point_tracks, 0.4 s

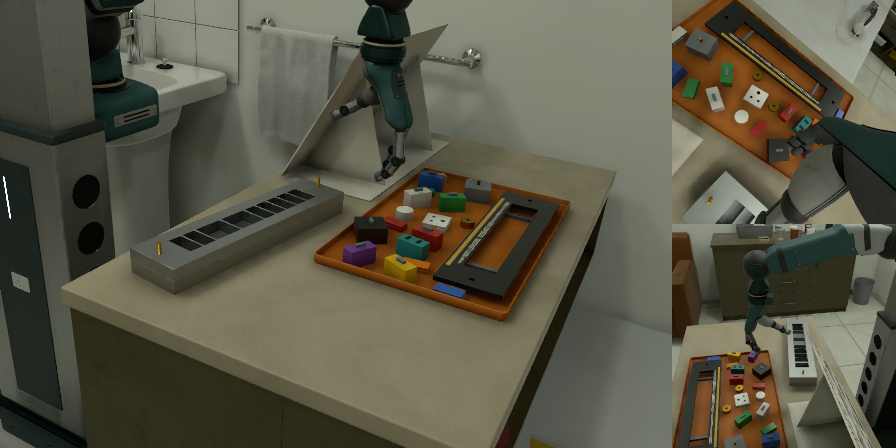R 39 -125 1028, -54 54 65, 61 78 -15, 96, tips 15 -12 123, 21 106 124, 4 106 125. Base. Camera 475, 6 -90 -43
0: (407.6, 88.8, 0.950)
1: (337.1, 112.9, 1.036)
2: (383.6, 170.5, 1.019)
3: (0.015, -0.012, 0.123)
4: (0.021, 0.106, 0.124)
5: (0.004, 0.106, 0.125)
base: (0.000, 0.000, 0.000)

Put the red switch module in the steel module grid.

0: (407.5, 88.8, 0.950)
1: (340.3, 117.0, 1.035)
2: (380.1, 166.2, 1.020)
4: (0.016, 0.106, 0.124)
5: (0.005, 0.054, 0.101)
